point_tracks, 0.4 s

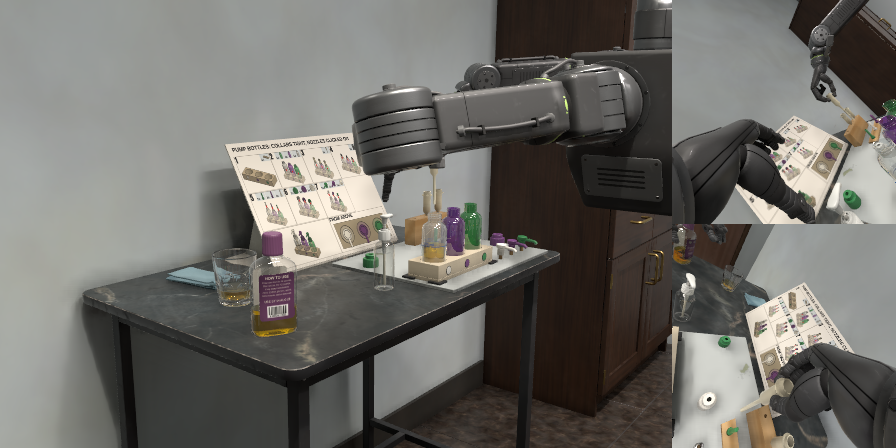R 224 -151 1579, -2 97 22, -100 -3 1, 11, tips 13 28 104, 20 53 105, 5 51 105, -8 35 49, -18 35 45. L 86 -87 1292, -7 62 78, 9 78 -62, 80, tips 13 7 104, 18 -86 105, 3 -85 106, -11 -86 103, -24 -86 87. Base. Camera 397, -1 -98 -20
0: (436.8, 102.5, 1.552)
1: (440.7, 156.4, 1.579)
2: (426.9, 156.0, 1.579)
3: (0.013, 0.028, 0.104)
4: (0.020, 0.053, 0.105)
5: (0.005, 0.051, 0.105)
6: (-0.008, 0.035, 0.049)
7: (-0.018, 0.035, 0.045)
10: (389.3, 129.1, 1.199)
11: (384.9, 196.7, 1.261)
12: (377.6, 156.8, 1.323)
13: (0.013, 0.007, 0.104)
14: (0.018, -0.086, 0.105)
15: (0.003, -0.085, 0.106)
16: (-0.011, -0.086, 0.103)
17: (-0.024, -0.086, 0.087)
base: (0.000, 0.000, 0.000)

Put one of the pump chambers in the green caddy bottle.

0: (469.4, 85.1, 1.451)
1: (467.9, 142.7, 1.481)
2: (459.3, 142.5, 1.476)
3: (0.014, 0.034, 0.102)
4: (0.020, 0.049, 0.104)
5: (0.005, 0.048, 0.104)
6: (-0.008, 0.036, 0.048)
7: (-0.018, 0.035, 0.044)
10: (389.3, 129.1, 1.199)
11: (384.9, 196.7, 1.261)
12: (377.5, 156.8, 1.323)
13: (0.013, 0.007, 0.105)
15: (0.004, -0.086, 0.106)
16: (-0.011, -0.086, 0.102)
17: (-0.023, -0.086, 0.087)
